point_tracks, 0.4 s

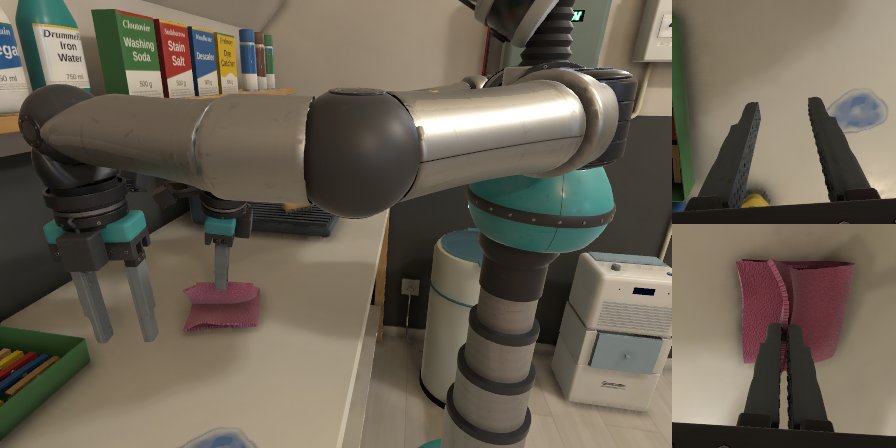R -188 92 648, -18 83 53, -6 -55 84, 5. L -237 120 446, 2 92 40, 100 -3 0, 41. Camera 391, 1 -94 -35
0: (222.6, 217.5, 0.584)
1: (219.3, 283.6, 0.638)
2: (222.0, 273.7, 0.658)
10: (98.1, 232.5, 0.398)
11: (152.5, 328.1, 0.446)
12: (98.6, 329.5, 0.446)

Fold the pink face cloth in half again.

0: (222.2, 235.6, 0.580)
1: (217.5, 304.3, 0.626)
2: (222.0, 287.4, 0.659)
10: (98.3, 232.3, 0.398)
11: (152.7, 327.9, 0.446)
12: (98.7, 329.3, 0.446)
